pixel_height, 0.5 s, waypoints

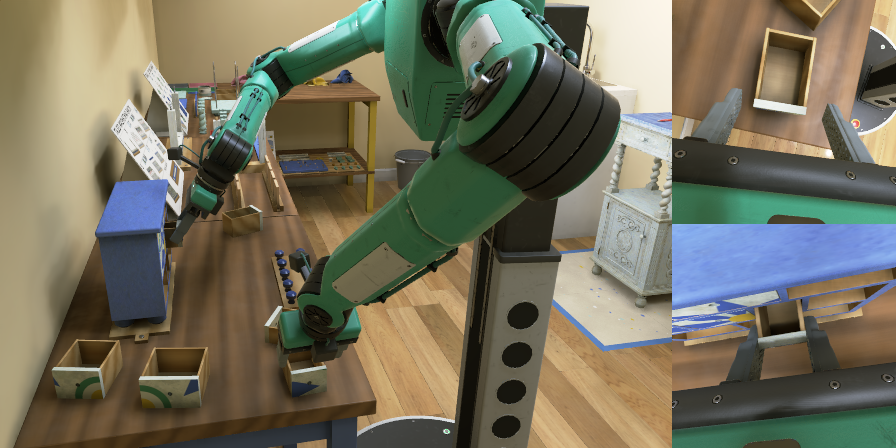R -329 494 1128, -56 82 -11, -20 0 98, 38. L -35 545 772, -16 84 53, 96 0 29, 79. Base. Camera 625, 0 39 92, 100 -1 0

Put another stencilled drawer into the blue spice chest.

R175232131500500500490 L309353080 B500500500
